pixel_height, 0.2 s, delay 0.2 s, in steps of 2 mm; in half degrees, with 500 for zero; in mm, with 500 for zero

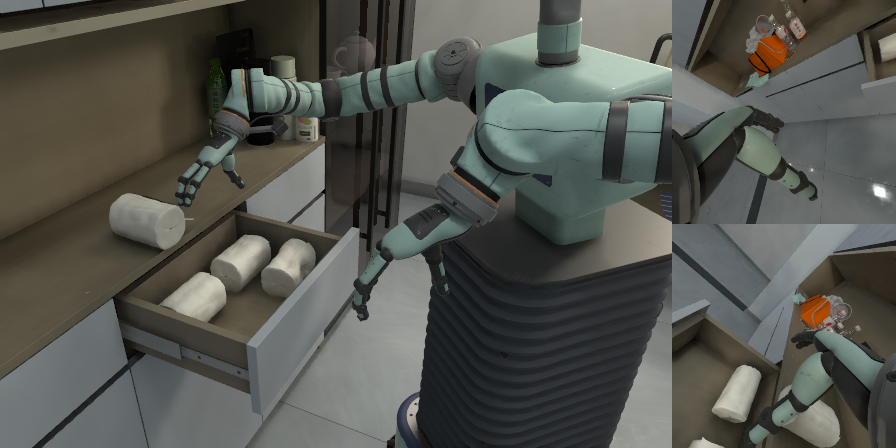R -209 432 856, -7 99 -12, -56 -14 -82, 81, tips 13 -27 93, 18 106 94, 3 106 95. L 78 358 475, 0 100 1, 94 0 34, 81, tips 13 10 103, 18 -89 104, 3 -89 105. Camera 1367, 1 49 87, 100 -1 0

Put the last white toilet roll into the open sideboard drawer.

R210197467498491502500t500500500i500500500m500499500 L402295504
